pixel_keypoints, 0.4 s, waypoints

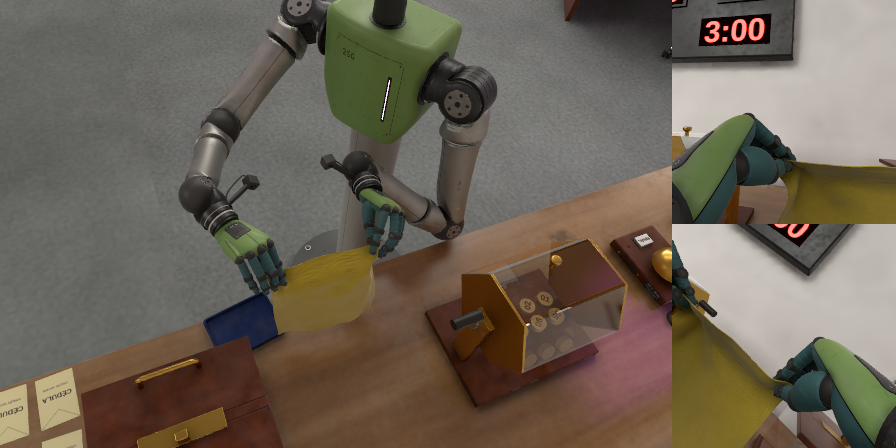R -111 106 905, 41 86 30, 57 1 -82, 0, tips 15 43 124, 23 54 127, 4 49 126, -12 48 122, -28 49 109. L 76 49 964, -16 96 -21, -65 6 76, 0, tips 12 -46 124, 22 -50 126, 1 -51 126, -13 -46 121, -27 -49 109. Camera 1094, 6 -56 -82

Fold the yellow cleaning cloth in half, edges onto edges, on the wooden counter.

R413508518439590515444591515t507543473i495470485m500487493r500500500l500500500 L545457513534542515541541515t509458474i497526487m504513493r500500500l500500500
